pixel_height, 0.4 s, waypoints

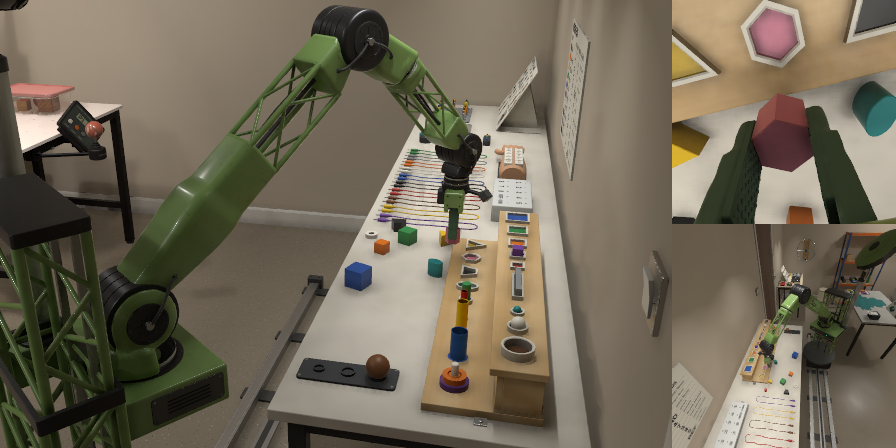R 304 748 1713, 0 100 0, -23 0 -97, 31. Base. Camera 826, 0 38 92, 100 0 0

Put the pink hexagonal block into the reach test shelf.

R470244061500500500490 B499500500
